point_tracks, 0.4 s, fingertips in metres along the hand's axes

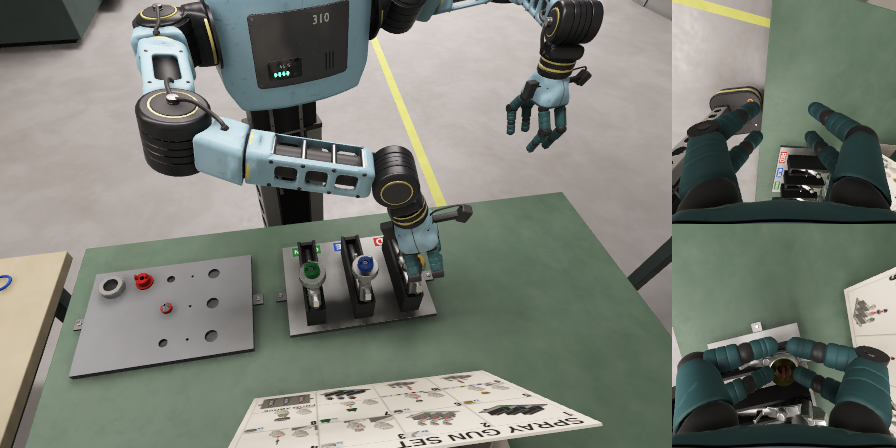R 169 68 703, 39 61 69, -7 76 -64, 6, tips 19 -13 106, 19 10 105, -19 16 110, -19 -18 110. L 404 -185 813, 1 71 71, 31 67 -68, 49, tips 19 33 131, 19 -33 131, -19 -33 131, -19 33 131. Base. Camera 715, 1 -64 -77
0: (411.4, 219.5, 0.621)
1: (427.9, 254.4, 0.712)
2: (429.2, 266.4, 0.695)
3 thumb: (0.019, -0.013, 0.106)
4 index: (0.019, 0.010, 0.105)
5 middle: (-0.019, 0.016, 0.110)
6 ring: (-0.019, -0.018, 0.110)
10: (549.3, 78.9, 0.728)
11: (538.7, 143.2, 0.789)
12: (517.4, 126.2, 0.836)
13 thumb: (0.019, 0.033, 0.131)
14 index: (0.019, -0.033, 0.131)
15 middle: (-0.019, -0.033, 0.131)
16 ring: (-0.019, 0.033, 0.131)
base: (0.000, 0.000, 0.000)

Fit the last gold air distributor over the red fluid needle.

0: (411.3, 219.8, 0.621)
1: (427.3, 248.5, 0.721)
2: (429.9, 273.4, 0.686)
3 thumb: (0.019, -0.026, 0.111)
4 index: (0.019, 0.026, 0.111)
5 middle: (-0.019, 0.027, 0.111)
6 ring: (-0.019, -0.026, 0.111)
10: (549.4, 79.0, 0.728)
11: (538.8, 143.3, 0.789)
12: (517.4, 126.2, 0.836)
14 index: (0.019, -0.034, 0.131)
